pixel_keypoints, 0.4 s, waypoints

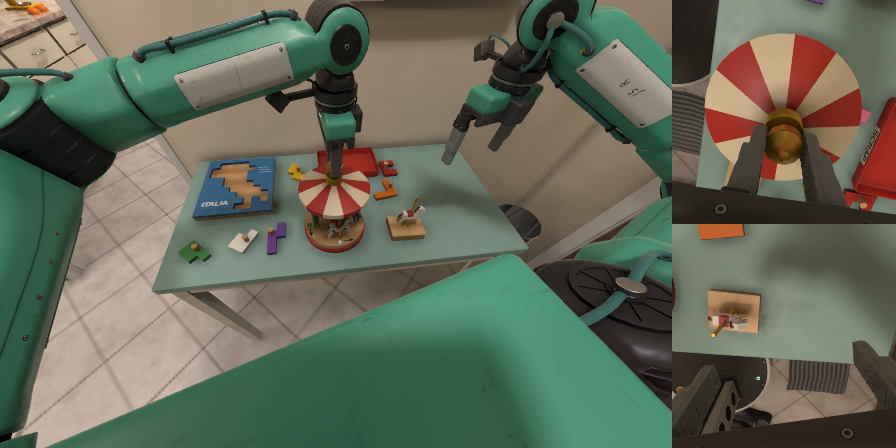R 277 -149 456, 0 59 80, 93 -30 22, 110. L -4 -120 459, -2 60 80, -19 -79 58, 28. Camera 518, 0 -59 -81

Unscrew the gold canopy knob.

R670294500608400500659379500 L498323503496402498499422506
